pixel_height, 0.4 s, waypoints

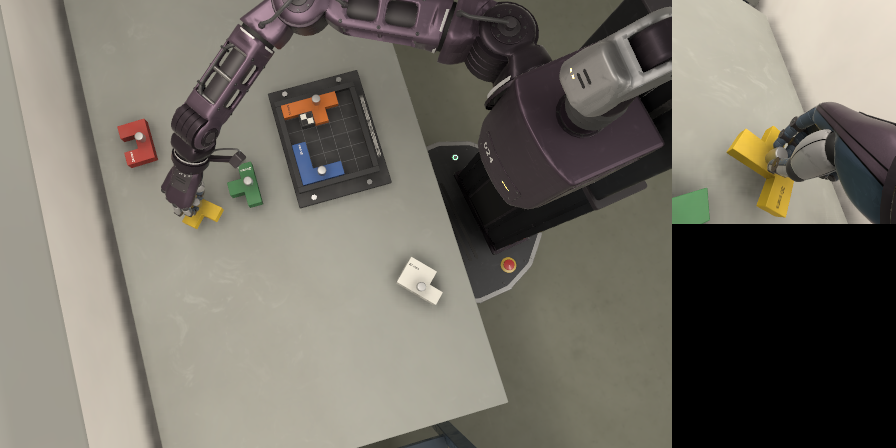R -272 1048 218, -1 100 0, -50 -1 -87, 10, tips 13 30 105, 19 53 105, 3 51 103, -7 27 57, -16 28 52. Base. Camera 1130, 0 99 16, 100 0 0

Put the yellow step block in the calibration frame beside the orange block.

R239159132501465501490t502518494i499491497m500493497r500499501l501500500 B500500500
